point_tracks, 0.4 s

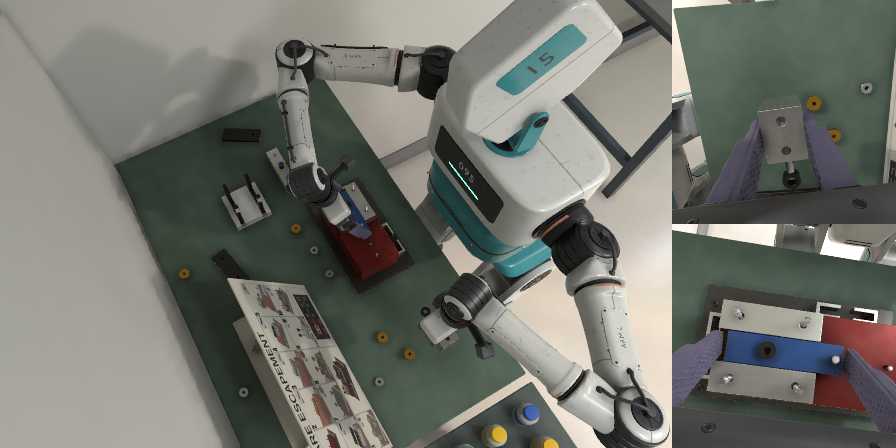R 36 -31 1338, 37 21 91, 48 79 -38, 128. L 220 228 1149, 1 42 91, -84 50 -22, 40. Base. Camera 2118, -1 -42 -91
0: (331.5, 197.8, 1.230)
1: (335.2, 186.9, 1.366)
2: (365.4, 234.6, 1.310)
10: (451.4, 317.4, 1.040)
11: (429.3, 340.6, 1.142)
12: (452.2, 325.0, 1.156)
base: (0.000, 0.000, 0.000)

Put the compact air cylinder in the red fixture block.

0: (329.7, 193.8, 1.208)
1: (333.2, 184.0, 1.345)
2: (363.8, 232.2, 1.288)
10: (449.6, 312.6, 1.041)
11: (435.3, 331.0, 1.147)
12: (443.0, 325.8, 1.152)
